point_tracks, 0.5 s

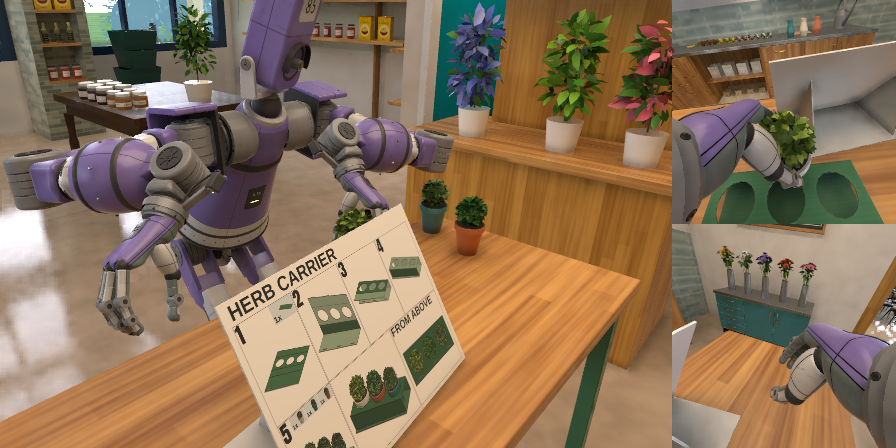R -242 125 680, 24 97 0, -66 17 -74, 39, tips 15 20 124, 21 74 125, 4 74 125, -13 75 121. L 40 37 990, -24 97 0, -86 -21 47, 67, tips 15 -3 126, 24 -85 126, 6 -86 125, -11 -43 56. Base. Camera 588, 1 -92 -40
0: (130.9, 229.5, 0.679)
1: (172.8, 310.5, 0.701)
2: (131.8, 324.0, 0.658)
3: (0.015, 0.020, 0.124)
4: (0.021, 0.074, 0.125)
5: (0.004, 0.074, 0.125)
6: (-0.013, 0.075, 0.121)
10: (370.4, 181.8, 0.989)
11: (336.4, 237.0, 1.010)
12: (375.7, 247.3, 0.969)
13: (0.015, -0.003, 0.126)
14: (0.024, -0.085, 0.126)
15: (0.006, -0.086, 0.125)
16: (-0.011, -0.043, 0.056)
base: (0.000, 0.000, 0.000)

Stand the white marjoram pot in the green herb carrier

0: (130.7, 229.3, 0.679)
1: (172.7, 310.3, 0.701)
2: (131.6, 323.9, 0.658)
3: (0.016, 0.020, 0.125)
4: (0.021, 0.075, 0.125)
5: (0.004, 0.073, 0.126)
10: (330.4, 189.0, 0.960)
11: (298.1, 244.9, 0.983)
12: (327.2, 255.6, 0.943)
13: (0.018, -0.048, 0.119)
14: (0.022, -0.062, 0.122)
15: (0.006, -0.065, 0.120)
16: (-0.010, -0.043, 0.056)
